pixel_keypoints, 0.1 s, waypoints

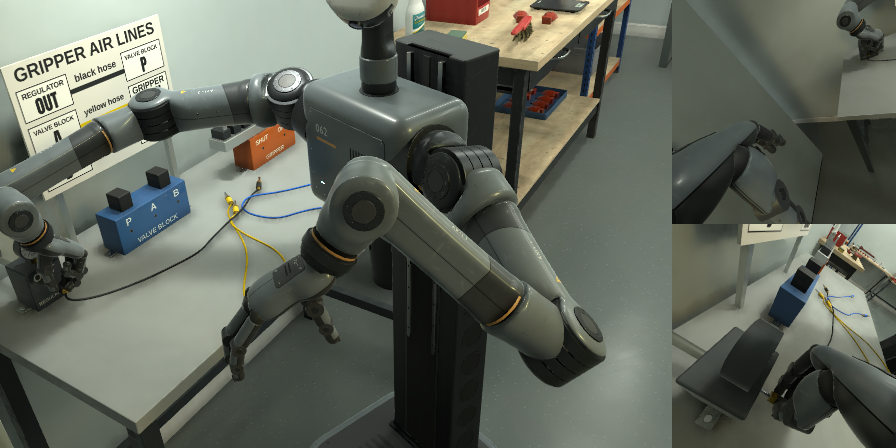R -559 123 1334, -16 90 40, 58 -24 77, 8, tips 16 33 123, 24 57 124, 6 59 124, -14 43 56. L -63 147 806, 6 85 53, 98 -16 15, 96, tips 17 13 122, 29 -106 123, 6 -107 125, -18 -107 121. Base. Camera 1687, -6 -85 -53

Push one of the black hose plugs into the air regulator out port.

R219506506216587509224582504t505531486i498481491m500488494r500500500 L437558500494663501401691500 B500500500
